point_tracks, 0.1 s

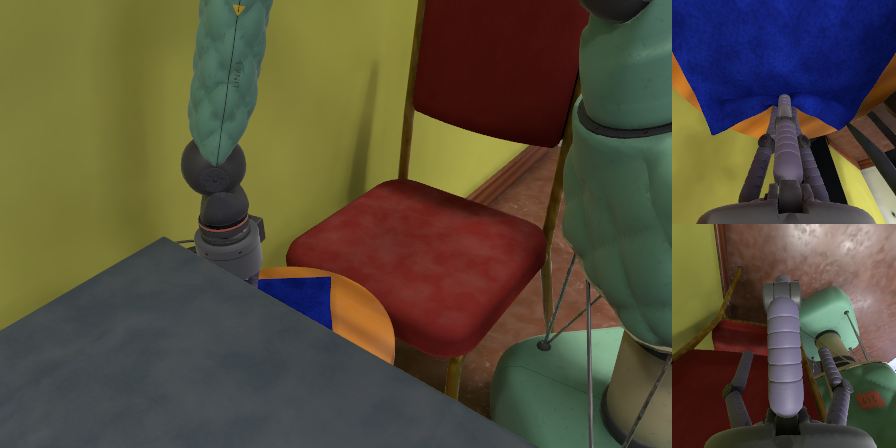R 454 -359 1262, 6 83 56, 100 -9 3, 102. L -134 130 887, 5 82 56, 54 45 -71, 6. Camera 1118, -6 -82 -56
0: (569.3, -17.1, 1.195)
1: (530.6, 47.6, 1.261)
2: (590.3, 42.4, 1.264)
10: (227.9, 246.8, 0.819)
11: (244.4, 320.1, 0.878)
12: (236.3, 309.7, 0.896)

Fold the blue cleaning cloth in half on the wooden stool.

0: (569.3, -17.1, 1.195)
1: (530.5, 47.5, 1.260)
2: (590.2, 42.4, 1.264)
10: (256.4, 245.1, 0.818)
11: (271.6, 318.3, 0.877)
12: (263.4, 308.6, 0.895)
